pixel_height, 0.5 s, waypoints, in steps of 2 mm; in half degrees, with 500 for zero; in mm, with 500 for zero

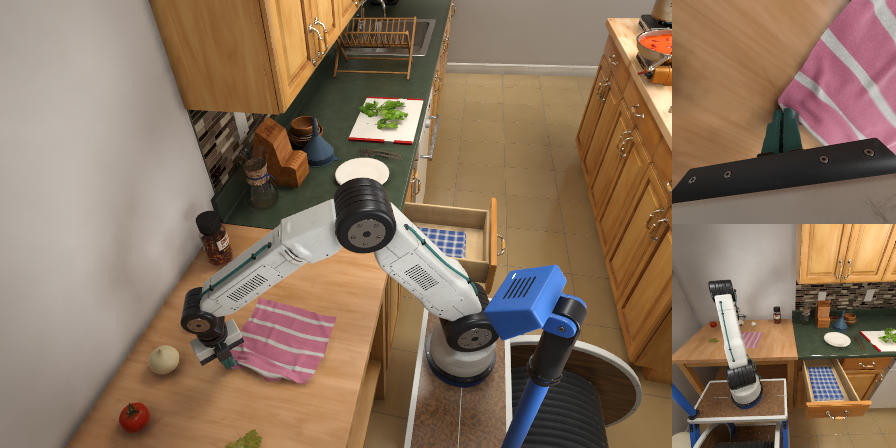R -355 989 611, 3 100 3, 85 -4 53, 2. Camera 1924, -5 66 75, 100 8 0

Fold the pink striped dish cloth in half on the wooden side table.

R224356482498505503498
